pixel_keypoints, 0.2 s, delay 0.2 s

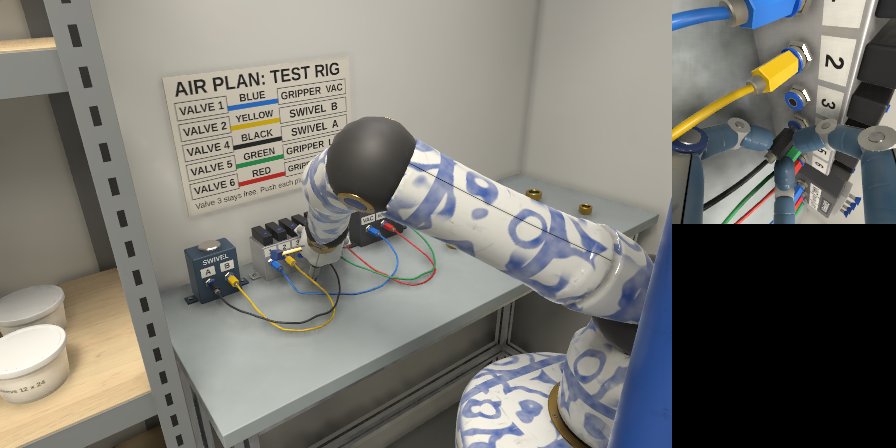R -39 62 1042, -10 23 97, 22 -94 25, 20, tips 0 -19 132, 15 8 132, -16 10 132. Base. Camera 532, -5 -91 -41

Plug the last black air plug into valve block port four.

R490535493481559495486529494t500500500i500500500m500500500 B500500500
